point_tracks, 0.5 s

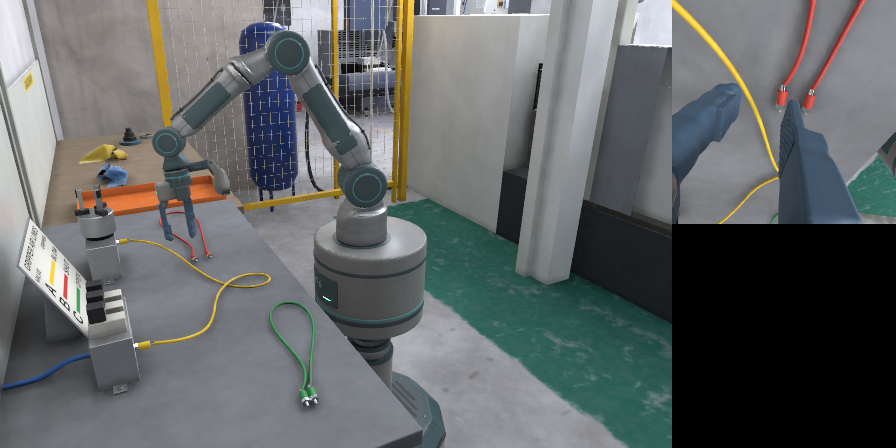R -397 24 1385, 12 95 28, 91 -22 36, 43. Base. Camera 618, -1 -93 -38
0: (179.0, 188.9, 1.351)
1: (176.5, 234.6, 1.374)
2: (199.8, 229.3, 1.396)
base: (0.000, 0.000, 0.000)

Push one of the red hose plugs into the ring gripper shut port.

0: (172.3, 204.2, 1.334)
1: (181.7, 246.9, 1.383)
2: (202.3, 235.3, 1.404)
